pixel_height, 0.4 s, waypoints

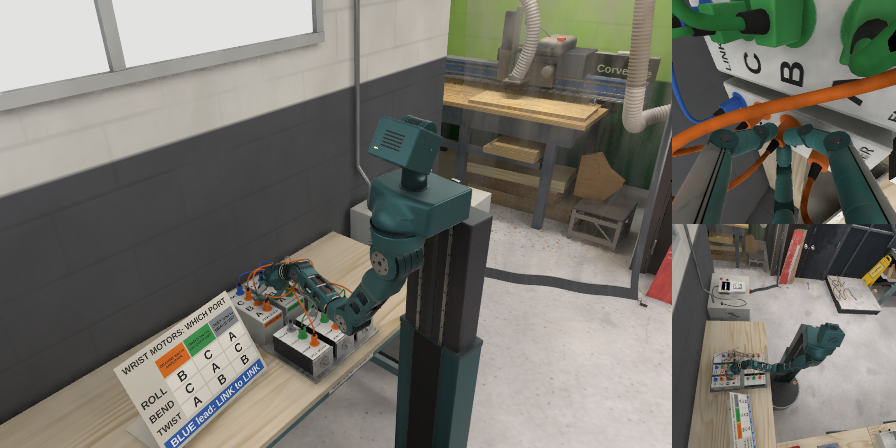R -298 1112 1496, -61 78 8, 29 32 -90, 12, tips 0 -17 152, 7 4 147, -15 9 152. Base. Camera 1252, -1 48 88, 100 2 0

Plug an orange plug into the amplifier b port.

R260298131500500499488t499517491i493497497m519484487 B500500500
